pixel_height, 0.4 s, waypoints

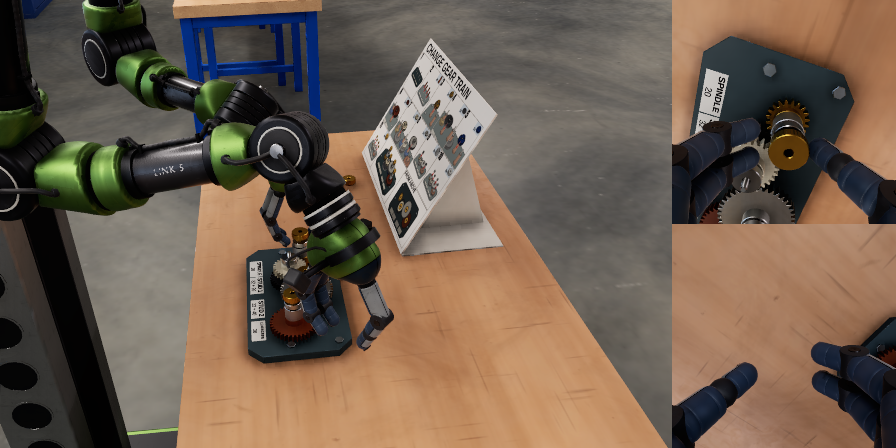R 0 538 614, 0 100 0, -79 0 61, 38, tips 0 -28 145, 12 27 146, -12 27 147. L -78 613 950, -1 100 -1, 94 1 34, 34, tips 0 26 146, 12 -25 146, -12 -25 147. Base. Camera 698, -1 53 85, 100 2 0

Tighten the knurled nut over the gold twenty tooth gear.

R344328160500500500501t500500500i500500500m500500500 L298230086501396500499t500500499i500500500m500500500
